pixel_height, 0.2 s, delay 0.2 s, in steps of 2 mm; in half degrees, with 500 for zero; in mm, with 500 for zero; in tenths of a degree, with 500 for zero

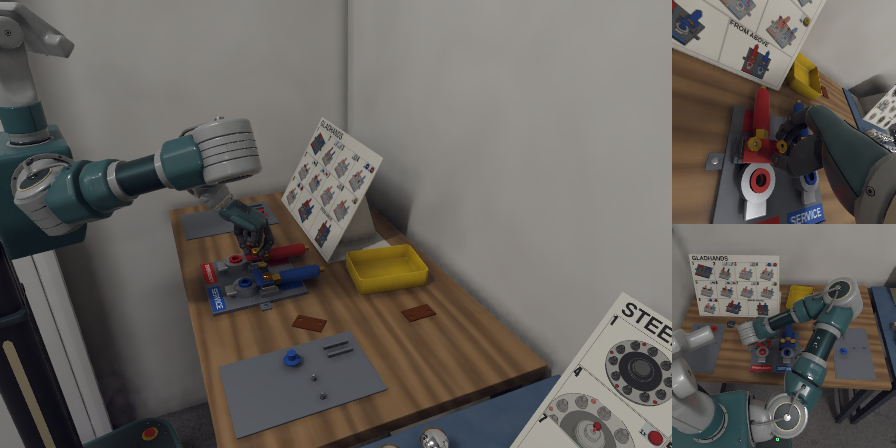R -203 586 999, 2 100 -3, 100 -2 -4, 21, tips 16 28 125, 25 65 125, 6 64 126, -10 43 56, -22 42 50. Base. Camera 1530, 0 46 89, 100 1 0

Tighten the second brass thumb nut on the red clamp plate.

R254249472500399501501t499500500i499501500m500502500r500496506l501498508 B500500500
